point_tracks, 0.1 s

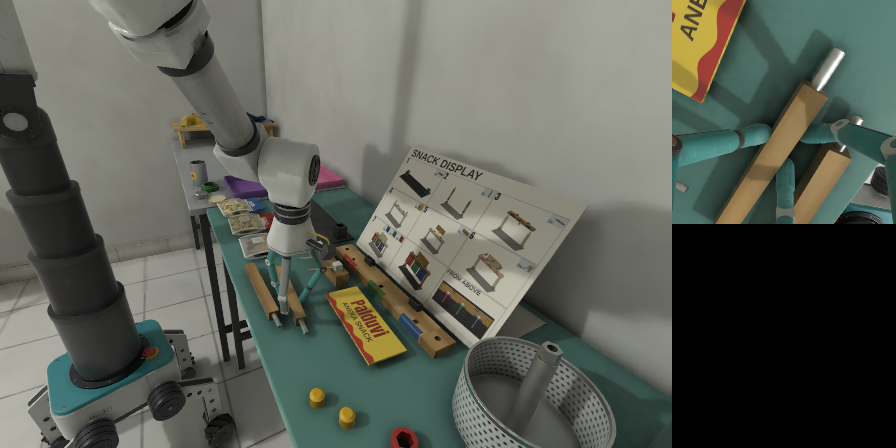R -89 157 628, -8 84 54, -92 14 -36, 25, tips 0 -18 200, 16 11 200, -16 10 200. Base. Camera 441, 4 -89 -45
0: (291.0, 254.0, 0.563)
1: (301.4, 298.4, 0.636)
2: (279.8, 303.5, 0.620)
3: (0.000, -0.018, 0.200)
4: (0.016, 0.011, 0.200)
5: (-0.016, 0.010, 0.200)
base: (0.000, 0.000, 0.000)

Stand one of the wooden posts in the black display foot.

0: (290.2, 245.9, 0.556)
1: (297.9, 292.3, 0.627)
2: (283.3, 295.9, 0.616)
3: (0.000, -0.010, 0.197)
4: (0.014, 0.006, 0.198)
5: (-0.014, 0.005, 0.199)
